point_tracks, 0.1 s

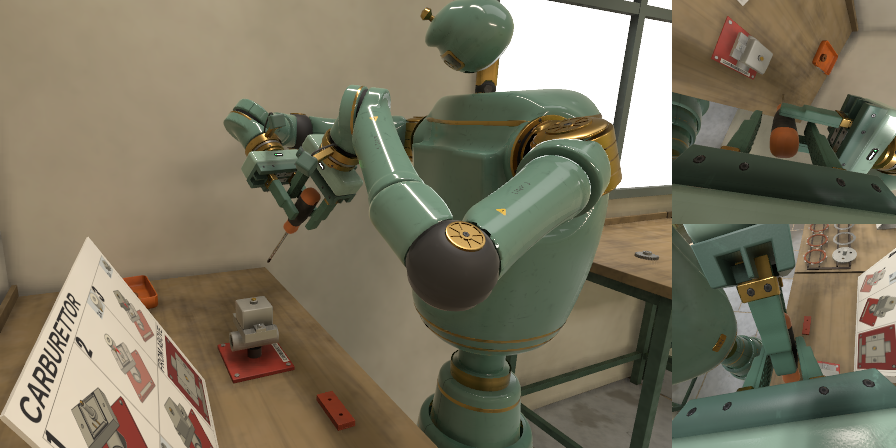R -61 -25 799, 50 79 -34, -70 15 -70, 33. L -57 -28 791, -48 63 62, -52 -77 37, 60. Base. Camera 444, 3 -97 -23
0: (268.7, 157.3, 0.839)
1: (311.1, 206.8, 0.817)
2: (288.3, 210.6, 0.780)
10: (335.2, 157.0, 0.716)
11: (290.9, 189.5, 0.806)
12: (313.7, 224.3, 0.776)
base: (0.000, 0.000, 0.000)

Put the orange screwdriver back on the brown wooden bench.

0: (268.7, 157.1, 0.839)
1: (304.3, 207.8, 0.805)
2: (295.6, 209.2, 0.791)
10: (344.8, 142.2, 0.695)
11: (298.3, 177.7, 0.785)
12: (323.9, 214.2, 0.753)
